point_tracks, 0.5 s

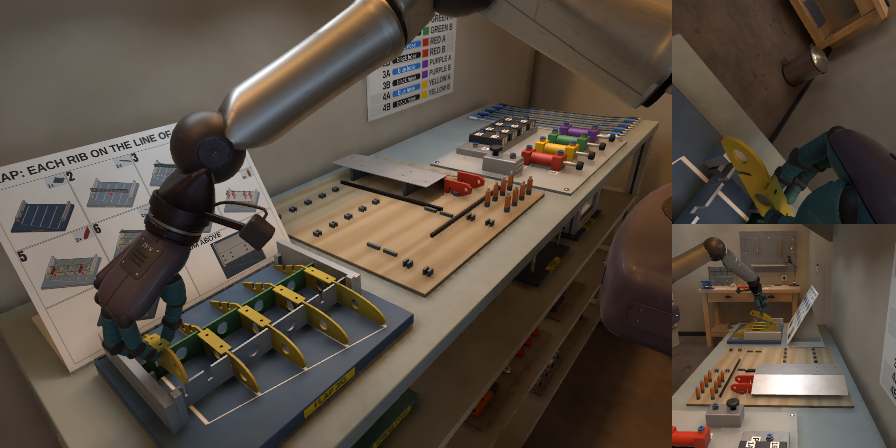R -209 136 515, -9 76 65, -62 47 -63, 10, tips 15 34 124, 24 58 125, 6 60 125, -10 43 56, -22 42 51. Base. Camera 444, -7 -89 -46
0: (134.9, 268.8, 0.437)
1: (167.0, 331.7, 0.524)
2: (144.5, 348.0, 0.505)
3: (0.015, 0.034, 0.124)
4: (0.024, 0.058, 0.125)
5: (0.006, 0.060, 0.125)
6: (-0.010, 0.043, 0.056)
7: (-0.022, 0.042, 0.051)
base: (0.000, 0.000, 0.000)

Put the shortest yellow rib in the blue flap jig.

0: (151.1, 291.5, 0.427)
1: (166.7, 338.3, 0.522)
2: (152.6, 350.2, 0.510)
3: (0.015, 0.041, 0.122)
4: (0.023, 0.056, 0.124)
5: (0.006, 0.056, 0.123)
6: (-0.011, 0.043, 0.055)
7: (-0.021, 0.042, 0.051)
